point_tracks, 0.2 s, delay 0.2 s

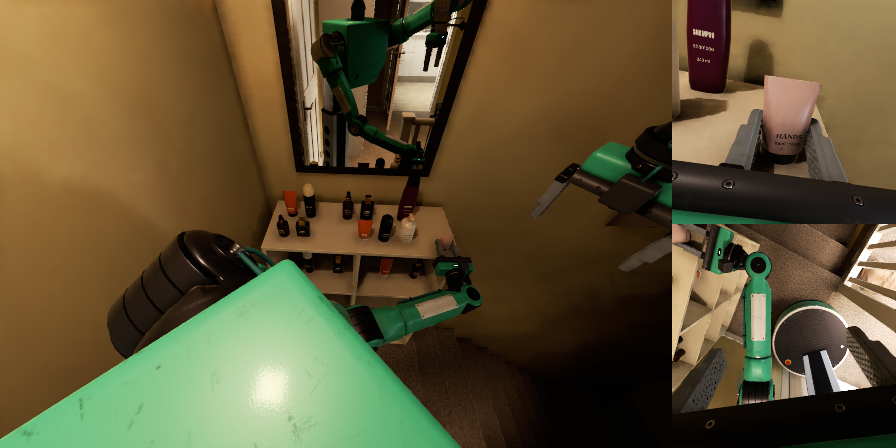R 371 15 353, 3 67 74, 53 62 -58, 110. L 389 68 838, 1 -76 65, 100 1 -1, 37. Camera 672, 0 -70 -72
0: (659.6, 165.2, 0.264)
1: (536.0, 207.9, 0.391)
2: (635.1, 263.7, 0.316)
10: (454.1, 272.0, 0.761)
11: (451.6, 242.0, 0.838)
12: (435.5, 241.8, 0.839)

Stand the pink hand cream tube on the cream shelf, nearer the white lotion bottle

0: (658.9, 165.0, 0.266)
1: (536.0, 207.7, 0.392)
2: (634.8, 263.1, 0.317)
10: (453.4, 272.9, 0.764)
11: (455.3, 243.5, 0.843)
12: (430.2, 243.1, 0.844)
